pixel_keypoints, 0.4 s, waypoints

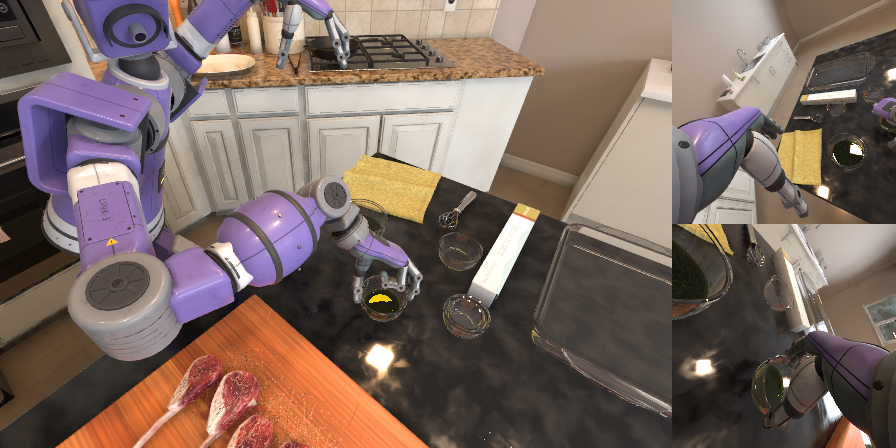R 88 130 620, 4 93 35, 99 -8 10, 81, tips 15 -2 125, 24 93 125, 6 95 125, -10 40 64. L -44 -305 623, -1 74 67, -99 8 -10, 96, tips 15 12 123, 21 -106 124, 4 -106 125, -13 -107 122. Camera 553, 1 -74 -67

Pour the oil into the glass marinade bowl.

R548508491524600493569593491t501522501i499486500m500489499r500500495 L473144500
